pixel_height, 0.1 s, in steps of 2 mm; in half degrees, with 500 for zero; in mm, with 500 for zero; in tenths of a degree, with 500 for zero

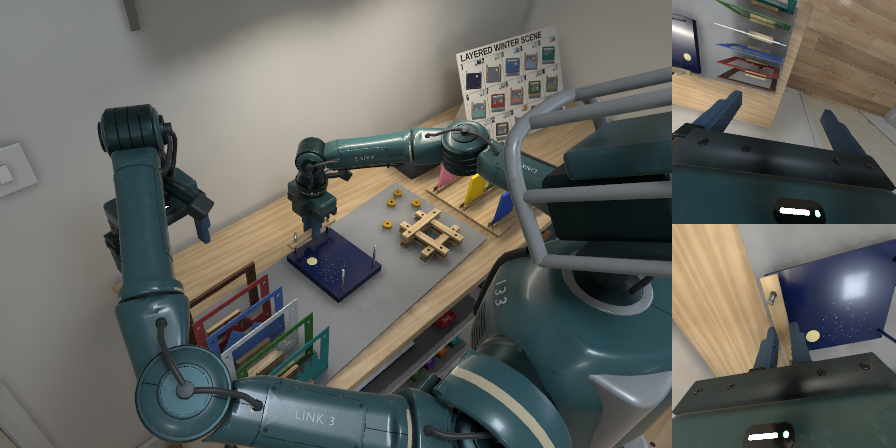R -32 822 841, 0 100 0, 70 0 -71, 17. L -225 546 500, 0 100 0, -68 0 -74, 110. Base. Camera 1694, 2 69 72, 100 -3 0

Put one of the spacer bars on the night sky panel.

R311231433500500500495 L168254574
